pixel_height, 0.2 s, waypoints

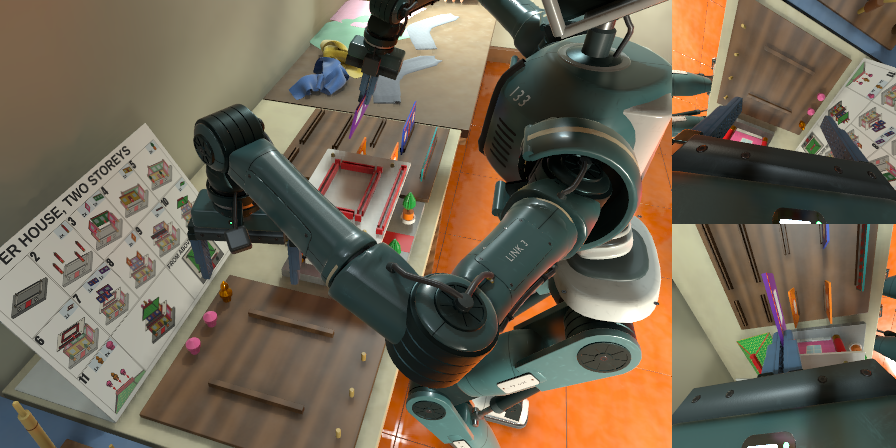R 63 546 1055, -18 98 9, 93 20 -29, 3. L -117 515 498, 0 100 0, -100 0 9, 110. Base. Camera 749, 0 65 76, 100 0 0

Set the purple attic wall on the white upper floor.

R356103213500500501498 L249270234500502500500 B499500500
